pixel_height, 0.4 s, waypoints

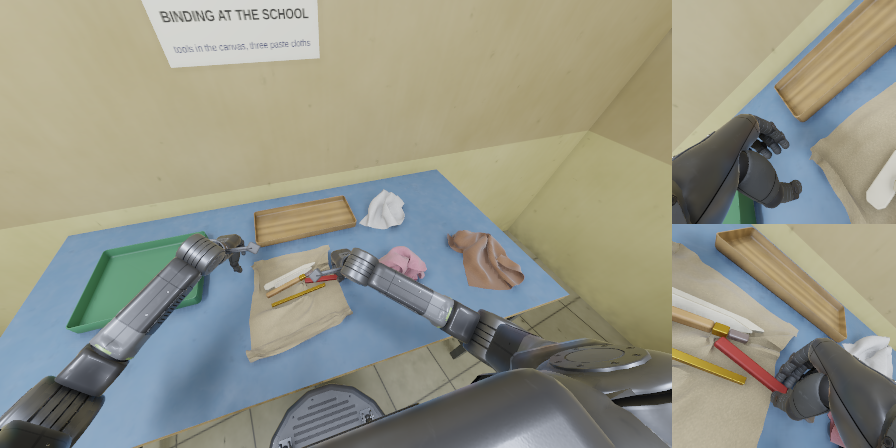R 9 648 388, -3 100 -1, -26 0 97, 11, tips 16 33 125, 20 60 126, 3 60 126, -13 59 121, -28 56 109. L -295 592 406, -2 100 5, 18 5 -98, 46, tips 15 -16 125, 21 -77 125, 4 -77 126, -13 -77 122, -27 -79 109. Base. Camera 663, 0 73 69, 100 0 0

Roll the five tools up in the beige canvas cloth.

R340273016500500500489t501521493i500488496m501493497r500498499l500500500 L239259071500500500499t500500500i500500500l500499500 B500500500
